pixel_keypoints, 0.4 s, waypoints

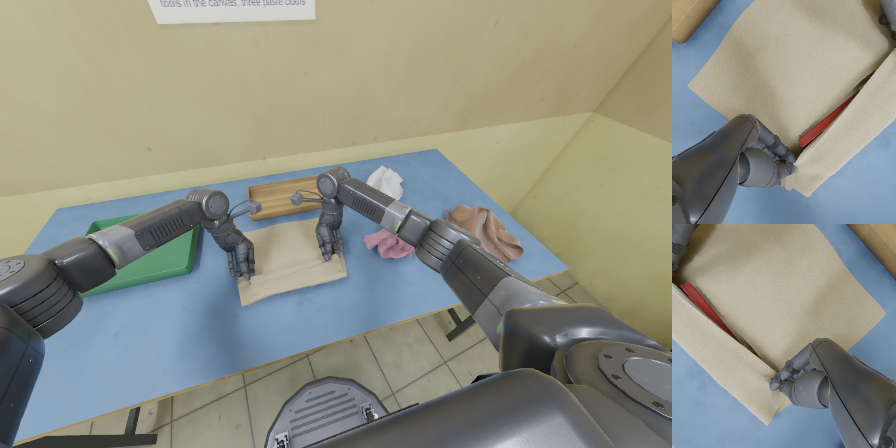R -19 96 678, 20 98 -2, -38 9 92, 0, tips 16 53 122, 25 45 124, 4 55 128, -12 47 122, -28 48 109. L -243 142 637, 20 98 -1, -2 -1 -100, 0, tips 15 -41 125, 21 -52 126, 2 -48 126, -12 -47 122, -28 -49 109. Base. Camera 600, 1 -67 -74

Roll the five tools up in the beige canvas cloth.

R485488500t503517491i494491495m500488494r500501500l500501500 L404512500t503473488i498519492m502507496r500499500l500499500 B500500500
